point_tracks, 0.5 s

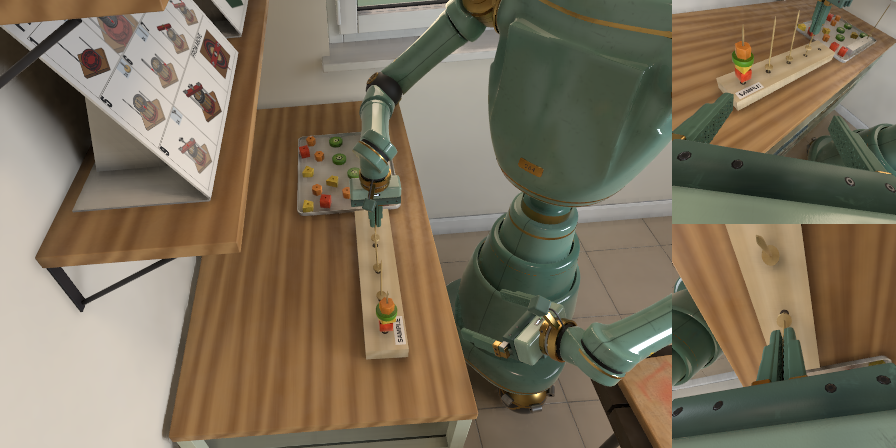R 93 -7 1156, 6 69 72, -100 7 2, 3. L 281 167 898, -58 -13 81, 73 -52 44, 110. Camera 1719, -6 -69 -72
0: (374.0, 182.1, 1.070)
1: (379.2, 219.7, 1.156)
2: (369.5, 220.4, 1.156)
10: (548.0, 334.3, 0.802)
11: (507.9, 293.2, 0.927)
12: (465.9, 335.8, 0.870)

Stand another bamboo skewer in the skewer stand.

0: (374.0, 185.0, 1.077)
1: (378.4, 222.2, 1.163)
2: (370.0, 222.8, 1.164)
10: (548.0, 334.2, 0.802)
11: (507.8, 293.1, 0.927)
12: (465.9, 335.7, 0.870)
